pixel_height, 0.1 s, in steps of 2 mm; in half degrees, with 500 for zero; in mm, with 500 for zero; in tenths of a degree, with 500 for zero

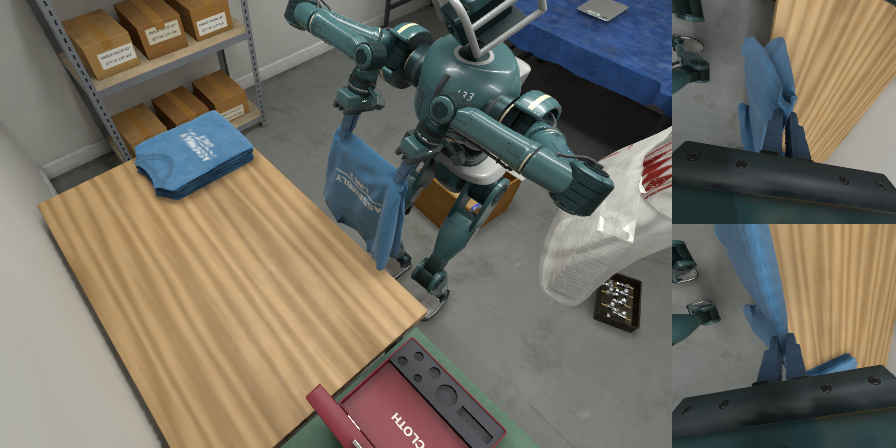R 27 754 875, -27 94 -22, -72 -35 -61, 7. L 157 754 715, -38 92 -9, -71 -35 -61, 6. Base. Camera 1871, 0 80 60, 100 0 0

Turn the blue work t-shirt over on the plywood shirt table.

R345141543503500496498 L398185543503500496499 B500500500
